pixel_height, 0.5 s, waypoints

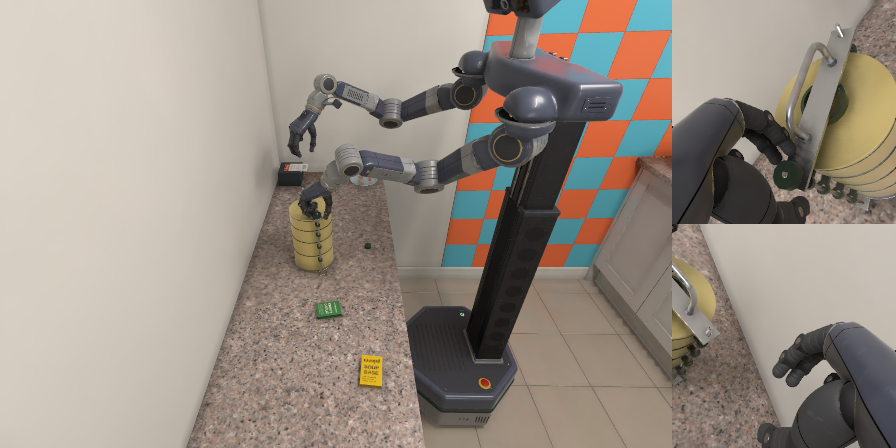R -127 528 1185, 0 100 0, -79 0 -62, 42, tips 15 19 125, 24 75 125, 6 75 125, -10 40 66, -21 39 60. L -74 616 912, 1 100 0, 91 0 -42, 38, tips 15 -21 124, 24 -73 125, 6 -74 125, -10 -41 66, -21 -39 59. Base. Camera 872, -2 58 81, 100 3 0

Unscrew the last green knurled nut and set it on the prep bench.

R304150345500500500501t500500500i500500500m500500500r500500500l500500500 L316213256500500500490t500495500i500506500m500505500r500500500l500500500 B500500500
